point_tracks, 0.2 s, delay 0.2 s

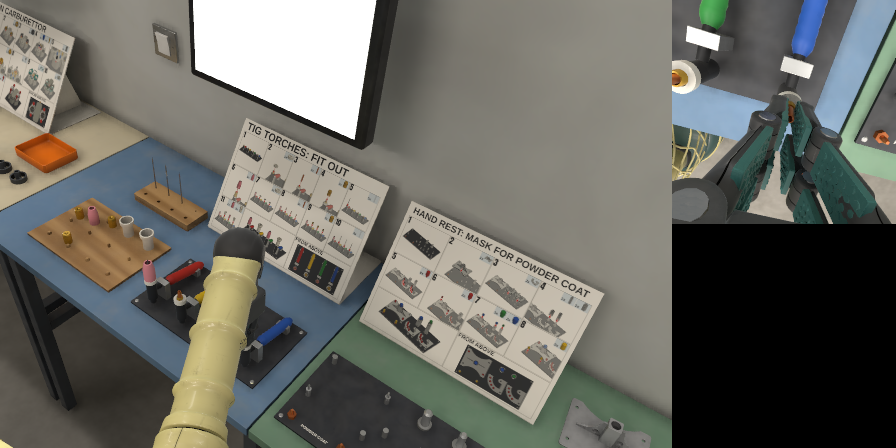R -185 223 1129, -10 76 65, 81 44 -38, 7. Base. Camera 1026, 10 -76 -64
0: (238.9, 296.4, 1.051)
1: (234.1, 334.8, 1.134)
2: (244.4, 341.9, 1.124)
base: (0.000, 0.000, 0.000)

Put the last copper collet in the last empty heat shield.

0: (238.8, 296.8, 1.052)
1: (230.1, 332.4, 1.138)
2: (248.2, 344.8, 1.120)
